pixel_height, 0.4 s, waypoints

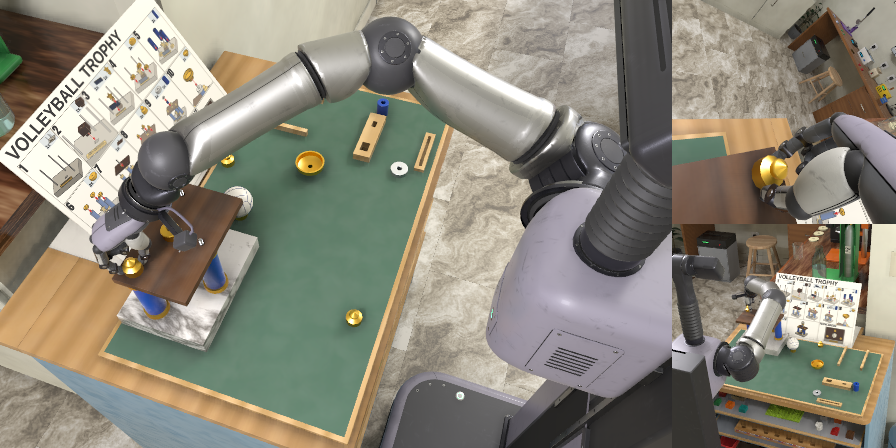R -292 689 402, 0 100 0, -96 0 -28, 9, tips 8 25 104, 16 56 105, 6 38 58, -9 35 52. Base. Camera 866, 0 83 56, 100 1 0

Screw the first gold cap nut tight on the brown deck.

R131263178500500500507t505493500i496505500m500500499r500500500 B500500500
